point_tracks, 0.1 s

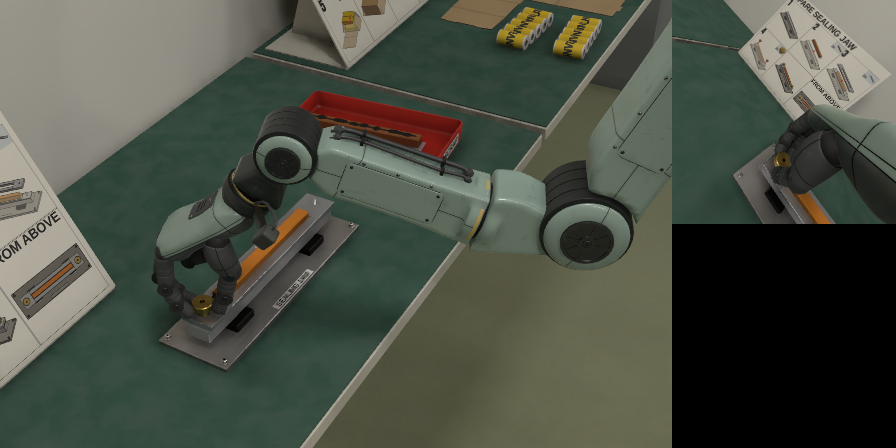R -169 99 1220, 4 80 60, -99 -6 13, 19, tips 19 37 148, 31 75 150, 9 76 149, -14 52 68. Camera 1737, -4 -79 -61
0: (189.8, 225.9, 1.148)
1: (217.0, 301.9, 1.217)
2: (186.9, 299.9, 1.223)
3: (0.019, 0.037, 0.148)
4: (0.031, 0.075, 0.150)
5: (0.009, 0.076, 0.149)
6: (-0.014, 0.052, 0.068)

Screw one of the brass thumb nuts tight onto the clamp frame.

0: (189.7, 226.6, 1.147)
1: (210.8, 302.5, 1.217)
2: (192.9, 299.5, 1.223)
3: (0.021, 0.047, 0.145)
4: (0.030, 0.069, 0.149)
5: (0.008, 0.071, 0.148)
